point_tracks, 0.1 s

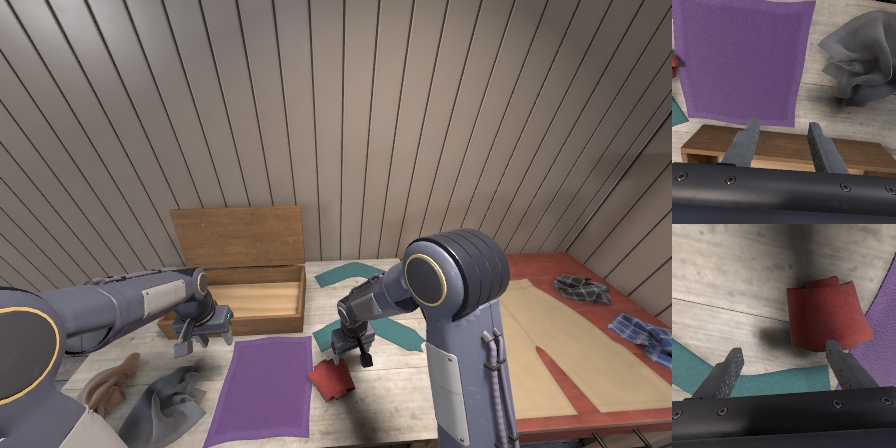R 46 383 663, 0 82 57, -94 20 -29, 87. L -308 302 580, -1 80 60, -100 5 -8, 50. Base. Camera 795, 0 -83 -56
0: (352.5, 330.3, 0.594)
1: (366.8, 345.9, 0.679)
2: (333.7, 359.2, 0.648)
10: (199.9, 313.8, 0.509)
11: (202.0, 340.9, 0.577)
12: (230.1, 338.5, 0.583)
base: (0.000, 0.000, 0.000)

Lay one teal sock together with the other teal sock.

0: (365.7, 319.5, 0.605)
1: (378.3, 336.9, 0.687)
2: (345.5, 346.0, 0.665)
10: (221.4, 303.7, 0.534)
11: (221.5, 328.6, 0.607)
12: (248.3, 325.7, 0.615)
